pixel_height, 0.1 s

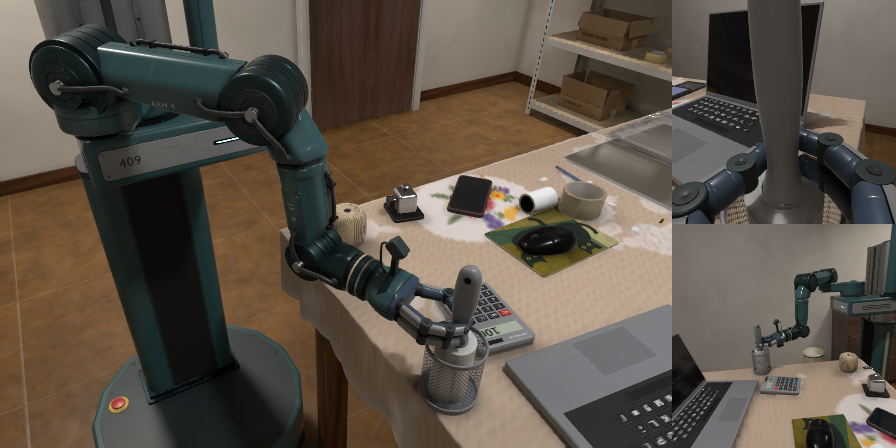R 157 466 455, 82 9 -56, -56 0 -83, 11, tips 0 -13 121, 10 11 122, -10 12 122. Camera 596, 0 56 83, 100 0 0

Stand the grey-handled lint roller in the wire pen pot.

R459326128500500501489t500503499i500498499m500497499
